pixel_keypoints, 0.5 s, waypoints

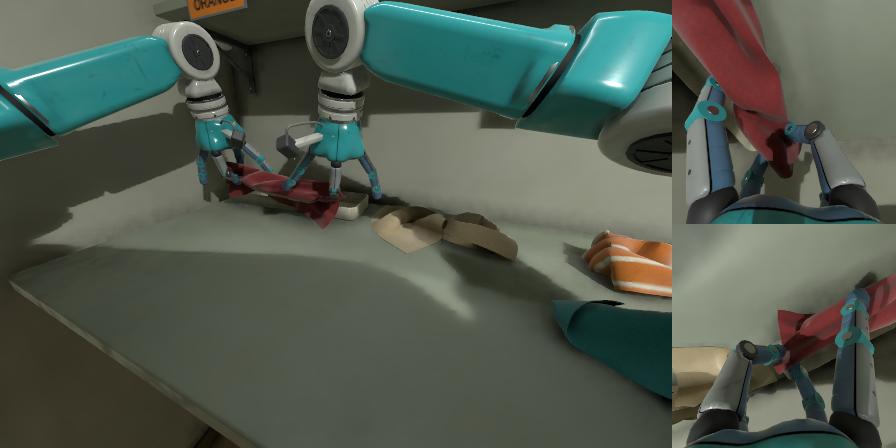R -3 -59 395, -7 70 71, 4 -71 70, 1, tips 0 -7 119, 83 0 119, 0 7 119, -75 0 122. L -207 -95 474, 6 74 67, -3 67 -74, 0, tips 0 3 121, 75 0 122, 0 -10 119, -75 0 122. Base. Head 5 24. Camera 951, 0 -91 -41

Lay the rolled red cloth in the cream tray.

R513363668506450656506443641t500520484i501500498m500472475r500500500 L405361635420437629423430623t500477480i500500500m500528477r500500500 B500500500 E500501
